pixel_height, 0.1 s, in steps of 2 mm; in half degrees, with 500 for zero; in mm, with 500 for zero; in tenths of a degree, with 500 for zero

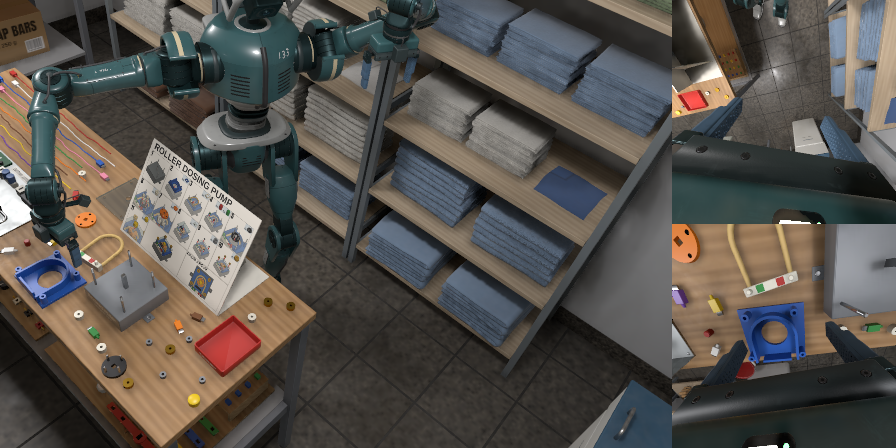R -551 1228 992, -1 100 0, 81 1 -59, 110. L 229 815 1285, 0 100 0, 92 0 39, 110. Base. Camera 2206, 9 72 69, 99 -12 0

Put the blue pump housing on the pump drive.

R046263468500509500500 L385079695 B500500500
